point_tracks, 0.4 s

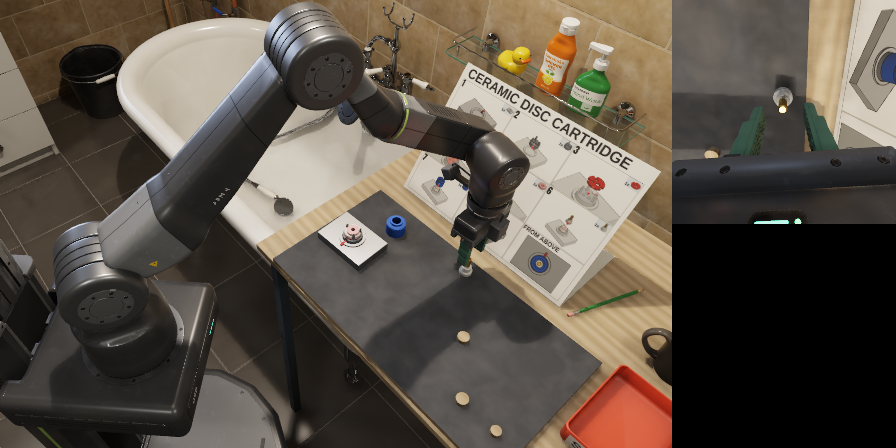R 256 52 1058, -1 66 75, 72 -51 46, 40. Base. Camera 903, 0 -66 -75
0: (483.9, 207.5, 0.968)
1: (460.7, 259.4, 1.044)
2: (480.1, 242.3, 1.072)
base: (0.000, 0.000, 0.000)

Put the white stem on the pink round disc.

0: (480.2, 219.9, 0.992)
1: (458.2, 269.7, 1.069)
2: (477.2, 252.6, 1.096)
